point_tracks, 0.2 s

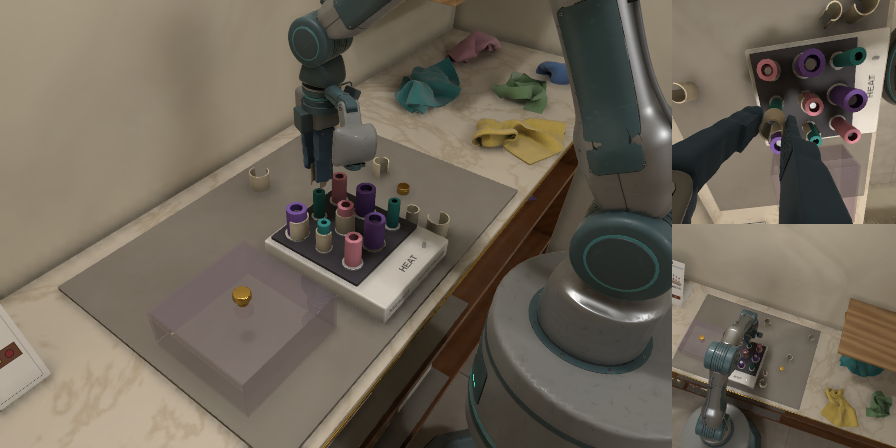R -24 -92 963, -1 77 64, 47 57 -68, 27. Camera 727, 1 -76 -65
0: (321.2, 111.7, 0.886)
1: (316.0, 165.3, 0.979)
2: (327.8, 178.5, 0.947)

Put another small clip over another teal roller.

0: (321.5, 116.0, 0.893)
1: (319.6, 172.5, 0.976)
2: (324.5, 178.1, 0.963)
